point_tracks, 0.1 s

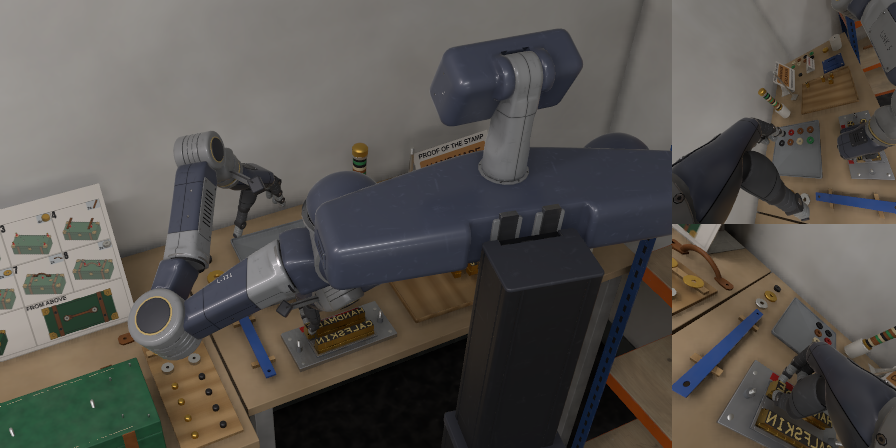R -54 206 1721, -1 75 66, -43 -60 68, 3, tips 15 34 124, 16 60 125, 6 45 62, -10 43 56, -22 42 51. L -146 -16 1594, 0 75 66, -62 52 -59, 96, tips 15 12 123, 21 -106 124, 4 -106 125, -13 -107 122, -28 -104 102. Base. Camera 2147, 0 -75 -66
0: (307.9, 282.1, 1.642)
1: (311.0, 327.1, 1.713)
2: (306.4, 319.5, 1.729)
3: (0.015, 0.034, 0.124)
4: (0.016, 0.060, 0.125)
5: (0.006, 0.045, 0.062)
6: (-0.010, 0.043, 0.056)
7: (-0.022, 0.042, 0.051)
10: (254.7, 164.1, 1.515)
11: (237.6, 230.3, 1.559)
12: (278.5, 199.2, 1.628)
13: (0.015, 0.012, 0.123)
14: (0.021, -0.106, 0.124)
15: (0.004, -0.106, 0.125)
16: (-0.013, -0.107, 0.122)
17: (-0.028, -0.104, 0.102)
base: (0.000, 0.000, 0.000)

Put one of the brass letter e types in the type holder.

0: (308.9, 282.9, 1.642)
1: (311.7, 326.7, 1.715)
2: (307.8, 320.0, 1.729)
3: (0.016, 0.048, 0.119)
4: (0.018, 0.047, 0.121)
5: (0.006, 0.045, 0.063)
6: (-0.011, 0.042, 0.056)
7: (-0.022, 0.042, 0.050)
10: (254.5, 164.2, 1.515)
11: (237.4, 230.4, 1.559)
12: (278.4, 199.4, 1.628)
